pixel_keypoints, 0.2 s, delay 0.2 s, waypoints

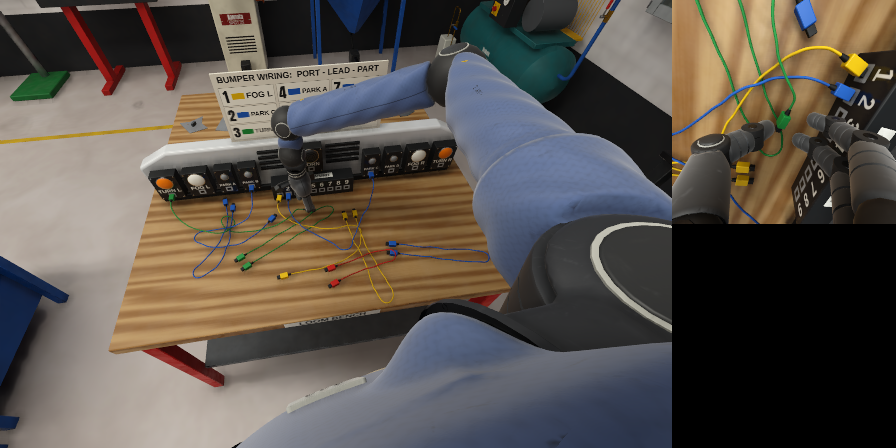R -109 -78 1098, 7 48 87, -39 -79 47, 32, tips 0 -24 176, 15 39 179, -15 22 178. Base. Head -30 53. Camera 1752, 0 -60 -80

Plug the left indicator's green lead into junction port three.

R464441525471477521467465517t500500500i500500500m500500500 B500500500
